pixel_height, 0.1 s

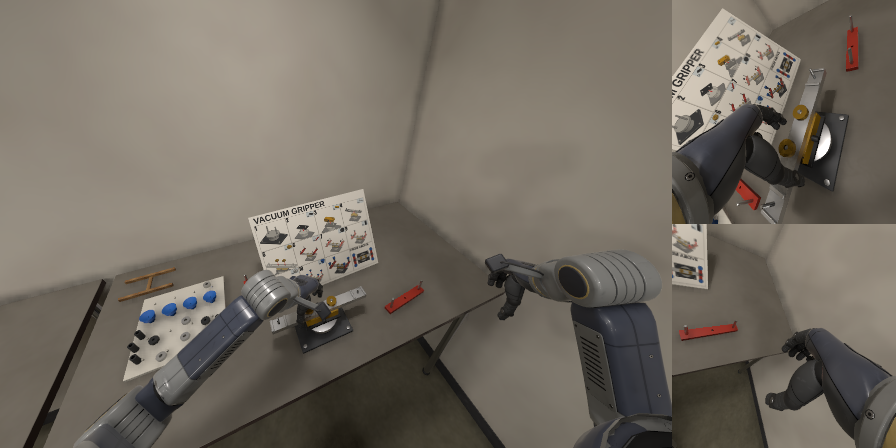R 365 439 297, 0 100 0, 33 0 94, 72, tips 15 3 124, 21 91 125, 4 90 125, -13 91 121, -28 91 109. L -73 562 348, 0 100 0, -36 0 -93, 85, tips 15 4 125, 24 -97 126, 6 -97 126, -10 -41 64, -22 -40 56. Base. Camera 678, 0 61 79, 100 0 0

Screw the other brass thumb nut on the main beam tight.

R498296240500500500499t500500500i500500500m500500500l500502499 L308306116500500500505t500502500i500498500m500498500r500500501l500500501 B500500500
